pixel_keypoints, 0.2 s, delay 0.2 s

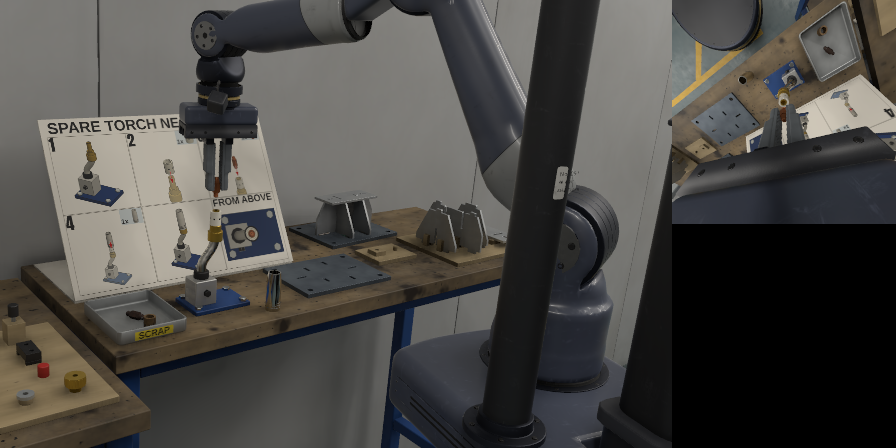R -185 -65 1234, -7 95 29, -92 5 -39, 10. Base. Camera 513, 8 -95 -29

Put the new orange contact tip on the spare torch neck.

R384331502388446500375446504 B500500500
